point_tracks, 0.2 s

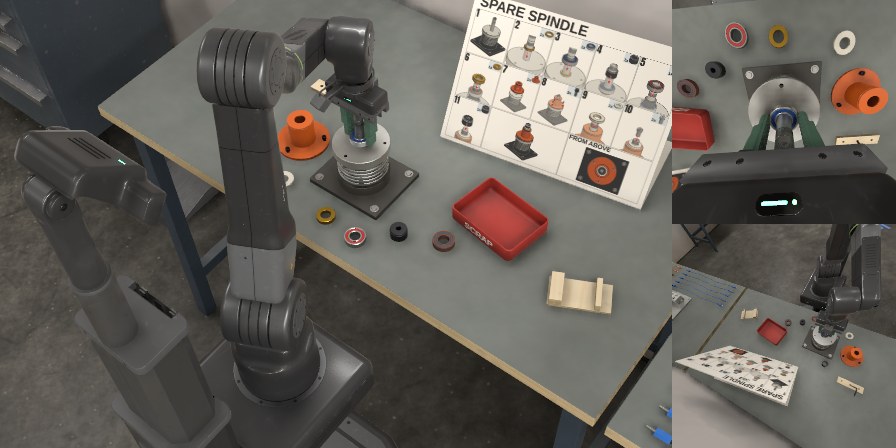R 45 -172 1684, 8 61 78, -77 -46 44, 41. Base. Camera 1349, -9 -62 -78
0: (354.8, 85.0, 1.590)
1: (371.9, 138.7, 1.671)
2: (346.6, 125.2, 1.698)
base: (0.000, 0.000, 0.000)

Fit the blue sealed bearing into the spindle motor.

0: (354.9, 85.2, 1.590)
1: (374.7, 140.4, 1.668)
2: (344.1, 124.0, 1.701)
